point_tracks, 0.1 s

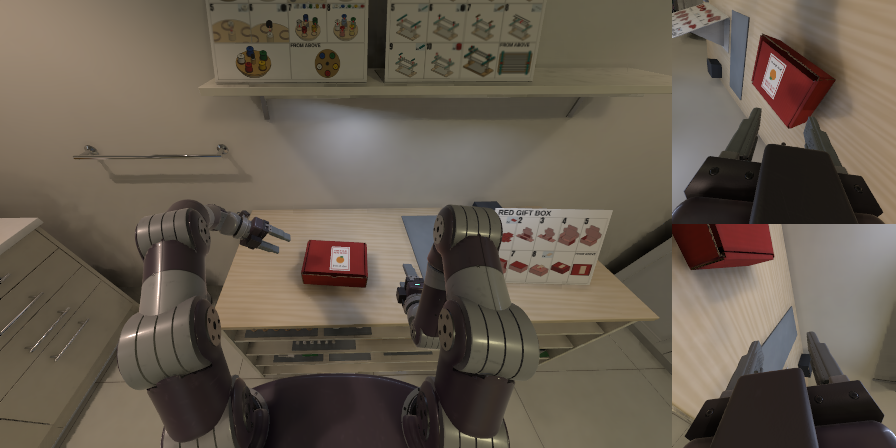R 228 170 728, 7 -37 93, 2 -93 -37, 60. L -188 67 766, 73 38 57, -65 63 42, 60. Base. Camera 792, 0 -72 -69
0: (414.9, 301.0, 0.617)
1: (403.5, 285.5, 0.743)
2: (407.0, 264.8, 0.713)
10: (246.6, 229.7, 0.698)
11: (273.8, 249.2, 0.783)
12: (286.6, 235.5, 0.749)
base: (0.000, 0.000, 0.000)

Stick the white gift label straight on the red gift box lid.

done
